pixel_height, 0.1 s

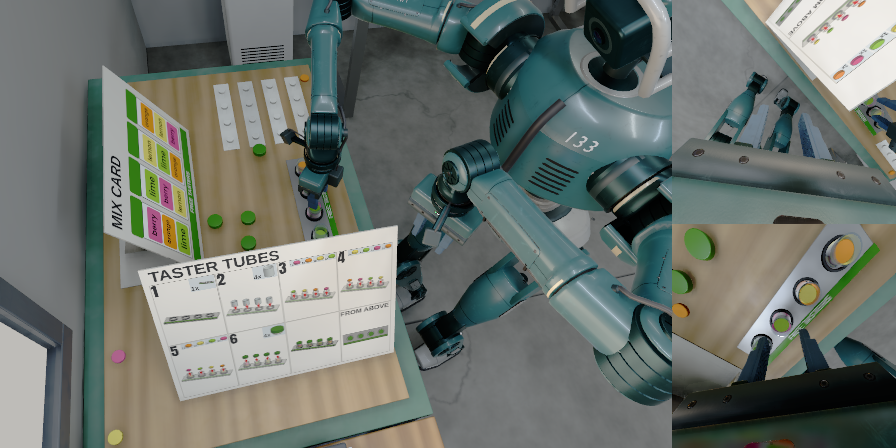R 36 851 562, 1 100 0, 41 0 91, 41. L 228 702 386, 0 100 0, -74 0 67, 42. Base. Camera 945, 8 86 50, 100 -9 0

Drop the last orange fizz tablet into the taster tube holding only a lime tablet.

R317194095500500500500 L429237244500500500500 B500500517
